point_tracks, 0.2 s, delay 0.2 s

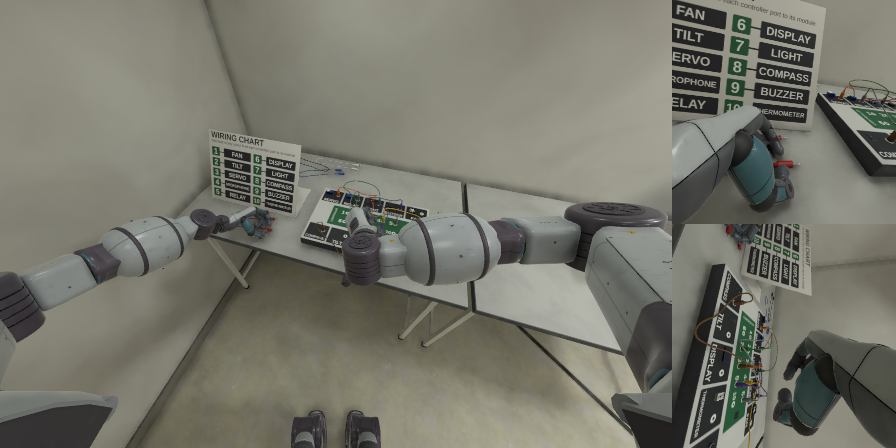R 126 1 701, 64 -1 76, -53 -73 43, 6, tips 24 39 133, 26 77 135, 9 54 93. L -280 23 936, 66 53 53, -13 77 -62, 8, tips 23 -38 133, 26 -79 135, 9 -55 92. Base. Head 0 51. Camera 741, 0 -63 -78
0: (352.7, 223.9, 0.609)
1: (377.7, 226.3, 0.696)
2: (372.6, 220.2, 0.707)
3: (0.024, 0.039, 0.133)
4: (0.026, 0.077, 0.135)
5: (0.009, 0.054, 0.093)
10: (242.7, 212.5, 0.873)
11: (266.9, 231.1, 0.927)
12: (269.0, 225.8, 0.945)
13: (0.023, -0.038, 0.133)
14: (0.026, -0.079, 0.135)
15: (0.009, -0.055, 0.092)
base: (0.000, 0.000, 0.000)
head: (0.000, 0.888)

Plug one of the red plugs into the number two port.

0: (352.6, 224.0, 0.610)
1: (377.5, 226.5, 0.696)
2: (372.4, 220.3, 0.708)
5: (0.009, 0.054, 0.092)
10: (243.1, 213.5, 0.876)
11: (267.2, 232.1, 0.930)
12: (269.4, 226.5, 0.949)
13: (0.023, -0.037, 0.134)
14: (0.026, -0.080, 0.136)
15: (0.009, -0.055, 0.093)
head: (-0.001, 0.885)
